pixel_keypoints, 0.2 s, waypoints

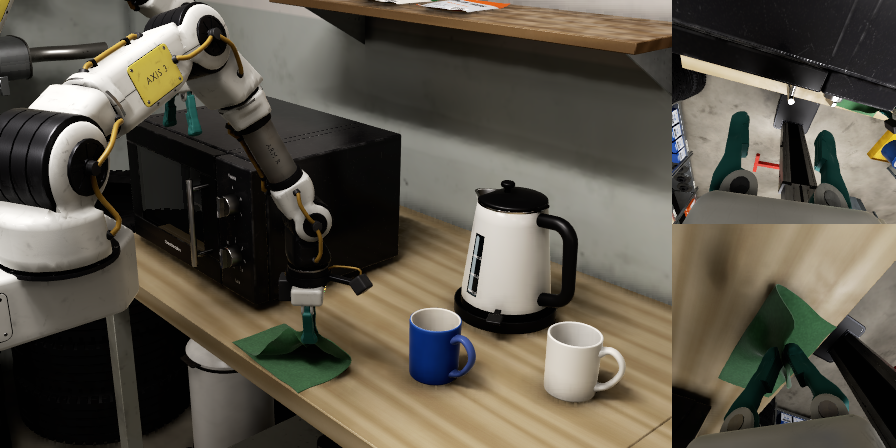R -41 170 1300, 0 93 36, -7 36 -93, 2. L -272 -176 1468, 0 93 36, 64 27 -71, 72. Camera 1552, 0 -93 -36

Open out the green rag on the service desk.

R472556500474657498472665502 L341248500360358500333343500
